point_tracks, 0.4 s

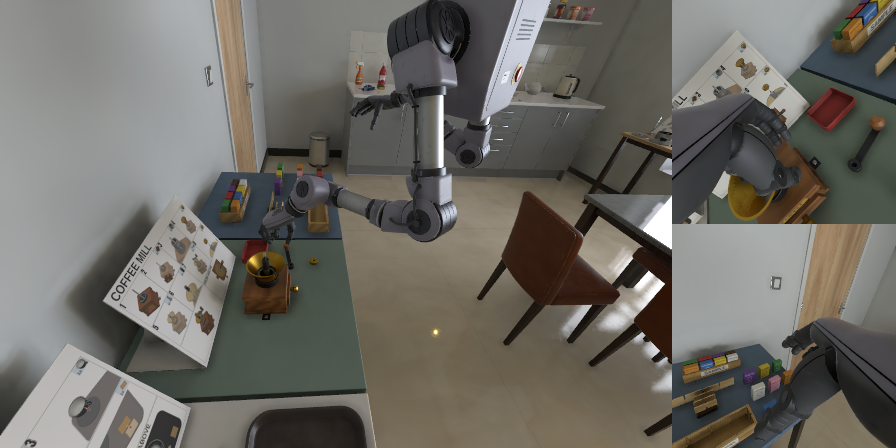R 110 -427 1228, -59 75 30, -63 -66 41, 96, tips 15 -12 123, 26 105 124, 5 106 125, -16 106 122, -40 102 103. L -175 48 932, -5 82 57, 99 13 -11, 38, tips 15 -21 124, 23 -73 125, 5 -74 125, -11 -40 62, -27 -39 55. Base. Camera 759, 6 -82 -57
0: (380.5, 93.0, 1.191)
1: (371.4, 126.2, 1.204)
2: (352.5, 111.5, 1.251)
3: (0.015, -0.012, 0.123)
4: (0.026, 0.105, 0.124)
5: (0.005, 0.106, 0.125)
6: (-0.016, 0.106, 0.122)
7: (-0.040, 0.102, 0.103)
10: (276.1, 205.6, 0.863)
11: (287.6, 239.8, 0.929)
12: (269.7, 237.3, 0.935)
13: (0.015, -0.021, 0.124)
14: (0.023, -0.073, 0.125)
15: (0.005, -0.074, 0.125)
16: (-0.011, -0.040, 0.062)
17: (-0.027, -0.039, 0.055)
base: (0.000, 0.000, 0.000)

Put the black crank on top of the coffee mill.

0: (380.4, 93.0, 1.192)
1: (371.3, 126.2, 1.204)
2: (352.4, 111.5, 1.251)
10: (286.9, 212.0, 0.943)
11: (297.2, 241.3, 1.017)
12: (278.9, 242.4, 1.006)
13: (0.015, -0.019, 0.124)
14: (0.023, -0.075, 0.125)
15: (0.005, -0.075, 0.125)
16: (-0.012, -0.040, 0.065)
17: (-0.027, -0.038, 0.058)
